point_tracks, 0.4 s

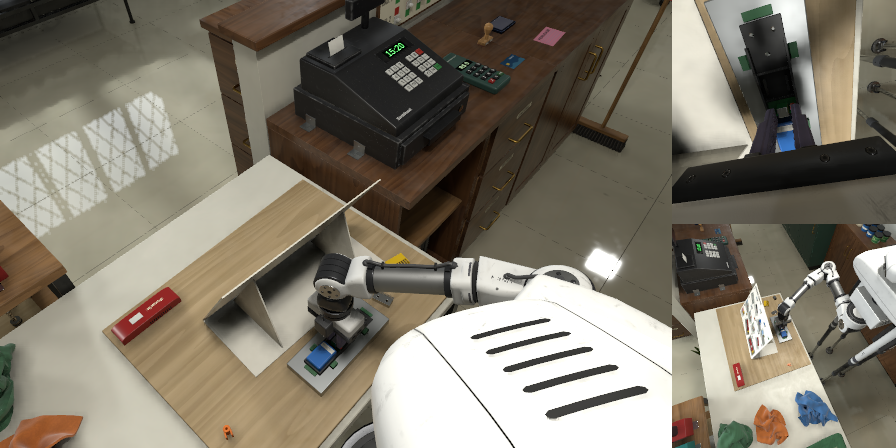R 0 241 1033, 1 66 75, 75 50 -44, 20. Base. Camera 1004, 0 -66 -75
0: (334.5, 306.3, 0.943)
1: (327.9, 331.1, 1.042)
2: (341.9, 342.3, 1.024)
base: (0.000, 0.000, 0.000)

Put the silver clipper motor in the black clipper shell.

0: (360.2, 283.4, 0.955)
1: (347.6, 307.6, 1.058)
2: (369.5, 323.1, 1.033)
